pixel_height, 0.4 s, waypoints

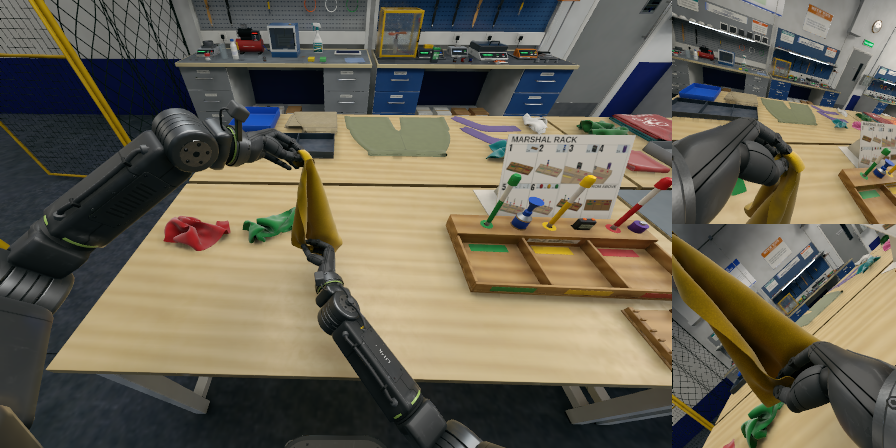R -80 493 409, -81 9 59, 59 0 81, 0, tips 14 37 102, 18 48 105, 4 48 105, -11 44 102, -24 45 92. L -70 257 441, 82 57 5, 7 0 -100, 0, tips 10 -45 99, 20 -43 104, 3 -52 105, -11 -44 102, -23 -46 92. Base. Head 0 45. Camera 635, 0 71 71, 100 0 0

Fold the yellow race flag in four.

Rt500506498i499493498m500497499r500499500l500499500 L300158378500500500500t507481488i496513493m501509496r500499500l500500500 B500500500
